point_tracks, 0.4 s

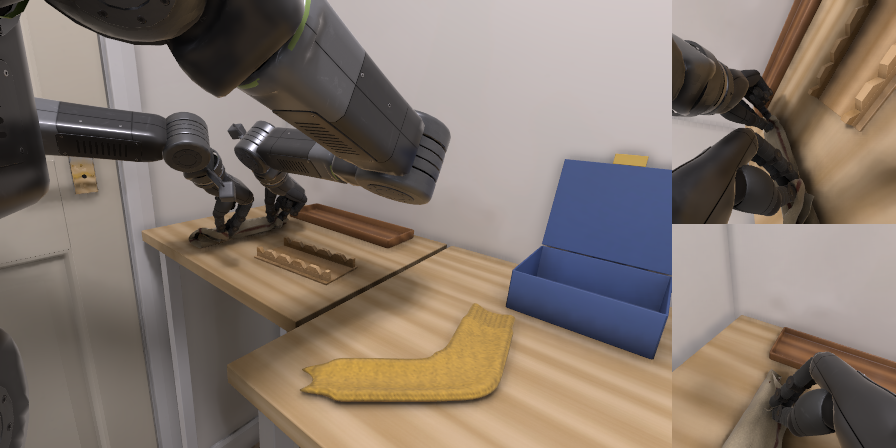R -140 -19 848, -35 76 55, 68 -20 71, 0, tips 14 40 125, 24 49 125, 6 51 126, -10 43 56, -22 42 51. L -222 8 757, -35 76 55, -67 20 -71, 0, tips 15 -36 126, 24 -51 126, 7 -50 127, -10 -42 58, -22 -41 53. Base. Camera 273, 3 -95 -30
0: (288.1, 170.7, 0.782)
1: (269.7, 215.6, 0.841)
2: (276.7, 214.0, 0.855)
3: (0.014, 0.040, 0.125)
4: (0.024, 0.049, 0.125)
5: (0.006, 0.051, 0.126)
6: (-0.010, 0.043, 0.056)
7: (-0.022, 0.042, 0.051)
10: (238.1, 178.4, 0.691)
11: (221.2, 228.1, 0.750)
12: (229.9, 226.0, 0.765)
13: (0.015, -0.036, 0.126)
14: (0.024, -0.051, 0.126)
15: (0.007, -0.050, 0.127)
16: (-0.010, -0.042, 0.058)
17: (-0.022, -0.041, 0.053)
base: (0.000, 0.000, 0.000)

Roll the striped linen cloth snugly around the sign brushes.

0: (288.1, 170.8, 0.782)
1: (269.7, 215.7, 0.841)
2: (276.7, 214.0, 0.855)
3: (0.016, 0.057, 0.118)
4: (0.021, 0.041, 0.122)
5: (0.005, 0.043, 0.122)
7: (-0.021, 0.041, 0.051)
10: (238.0, 178.5, 0.691)
11: (221.2, 228.1, 0.750)
12: (229.9, 226.0, 0.765)
13: (0.015, -0.048, 0.122)
14: (0.023, -0.046, 0.124)
15: (0.006, -0.043, 0.124)
17: (-0.021, -0.040, 0.054)
